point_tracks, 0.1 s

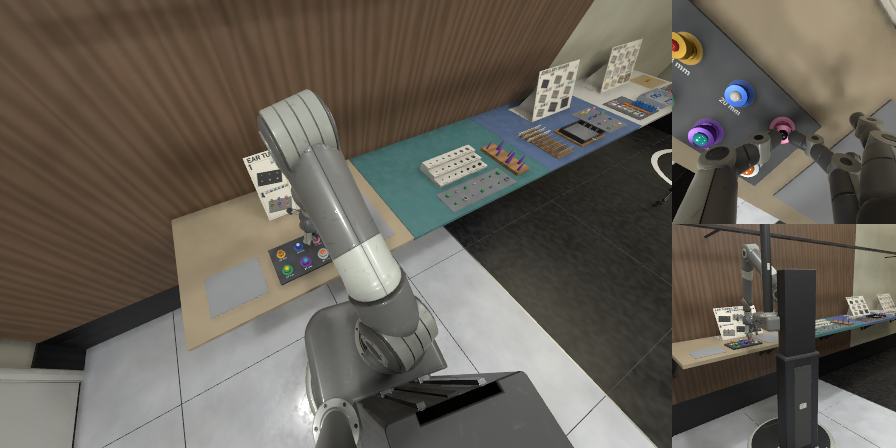R -91 48 967, 2 54 84, 37 -78 50, 8, tips 0 -15 172, 30 94 176, 0 16 176, -30 99 175. Base. Camera 870, 0 -58 -82
0: (310.9, 218.7, 0.866)
1: (312.5, 236.8, 0.960)
2: (315.2, 231.6, 0.974)
3: (0.000, -0.015, 0.172)
4: (0.030, 0.094, 0.176)
5: (0.000, 0.016, 0.176)
6: (-0.030, 0.099, 0.175)
base: (0.000, 0.000, 0.000)

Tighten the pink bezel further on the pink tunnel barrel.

0: (310.9, 220.1, 0.871)
1: (313.0, 237.3, 0.966)
2: (314.9, 233.6, 0.976)
4: (0.030, 0.107, 0.170)
5: (0.000, 0.007, 0.172)
6: (-0.030, 0.112, 0.167)
